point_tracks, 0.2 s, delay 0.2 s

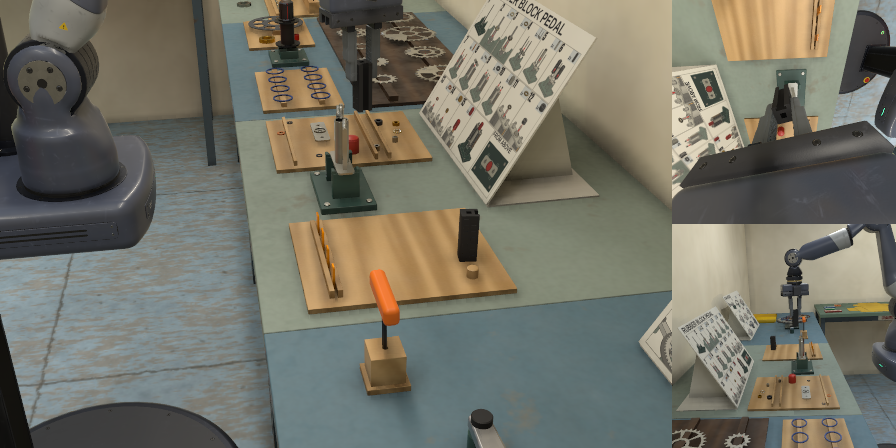R 37 -226 1217, 2 88 47, -92 20 -34, 22. Base. Camera 1456, -2 -88 -47
0: (360.1, -13.8, 1.161)
1: (373.2, 67.3, 1.224)
2: (347.5, 71.3, 1.210)
base: (0.000, 0.000, 0.000)

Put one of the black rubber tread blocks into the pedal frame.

0: (346.6, -22.0, 1.173)
1: (359.1, 59.7, 1.233)
2: (334.9, 61.4, 1.227)
